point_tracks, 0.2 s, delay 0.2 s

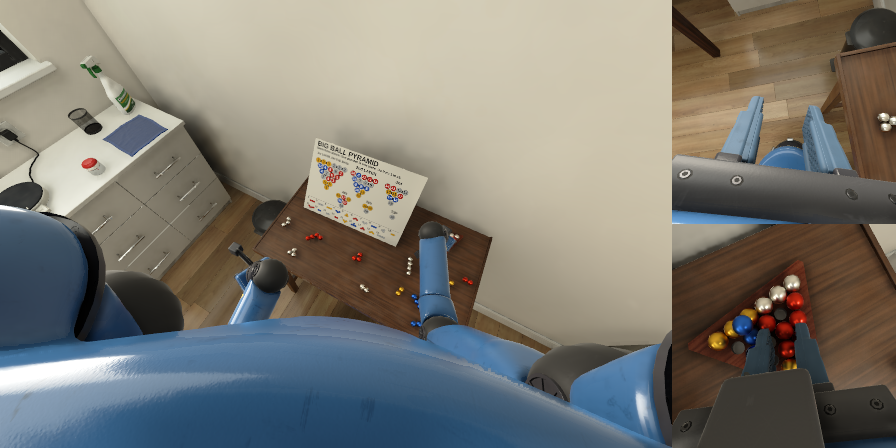R 419 66 943, 54 16 82, 64 55 -53, 24. L -265 146 730, -54 14 83, 70 -47 53, 40. Base. Head 9 62. Camera 903, 0 -47 -88
0: (437.6, 236.3, 0.844)
1: (438.8, 236.8, 0.955)
2: (448.7, 243.4, 0.932)
10: (257.2, 273.2, 0.631)
11: (255.1, 266.3, 0.746)
12: (237.0, 278.0, 0.714)
base: (0.000, 0.000, 0.000)
head: (0.150, 1.078)

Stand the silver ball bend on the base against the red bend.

0: (439.8, 237.2, 0.795)
1: (439.0, 237.7, 0.908)
2: (449.3, 245.0, 0.886)
10: (261.0, 258.3, 0.657)
11: (261.8, 253.8, 0.777)
12: (243.7, 268.5, 0.744)
